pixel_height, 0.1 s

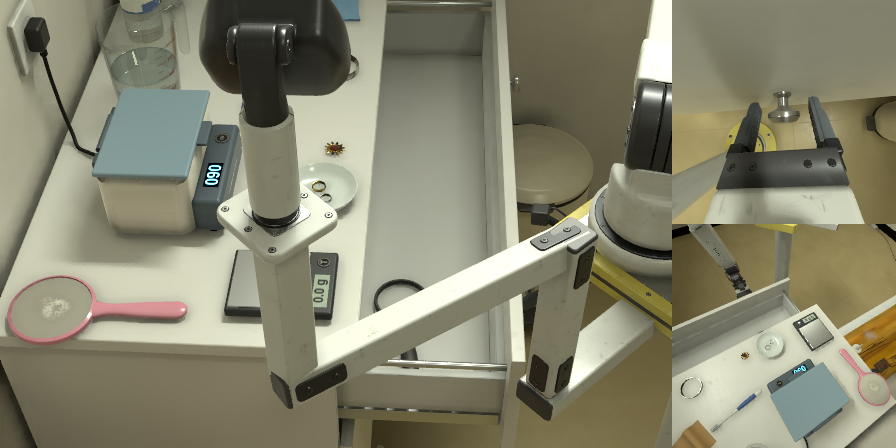R 237 1169 1036, -74 67 5, 7 0 100, 54. Camera 1239, -3 71 71, 100 4 0

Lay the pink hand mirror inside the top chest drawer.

R528282074500500499500
